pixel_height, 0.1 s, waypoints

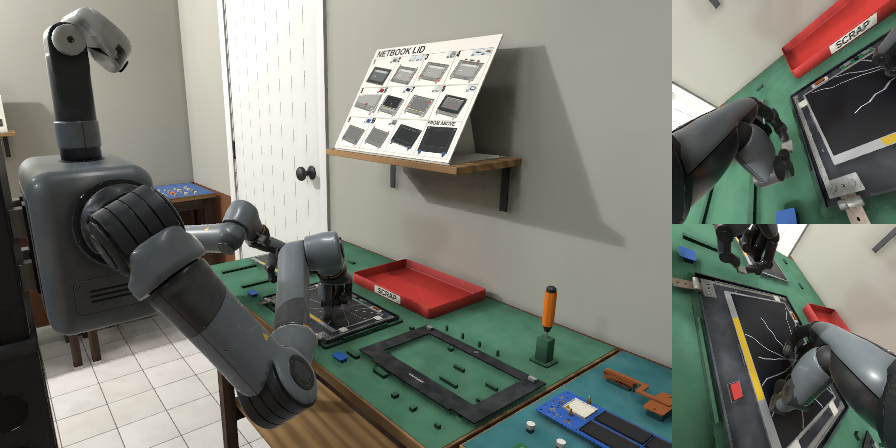R -16 495 1068, 1 100 4, 24 -4 97, 23, tips 17 19 108, 26 73 109, 6 43 75, -13 40 66. L -144 477 1234, 3 100 3, -72 4 -69, 4, tips 17 -30 108, 25 -56 110, 6 -45 64, -13 -43 58. Base. Camera 502, 0 25 97, 100 2 0

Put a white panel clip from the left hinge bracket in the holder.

R332315000500499501501t500499503i499501501m500501499r500500499 L283282010500500500497t502488495i499512493m500500500r500500500 B500500500
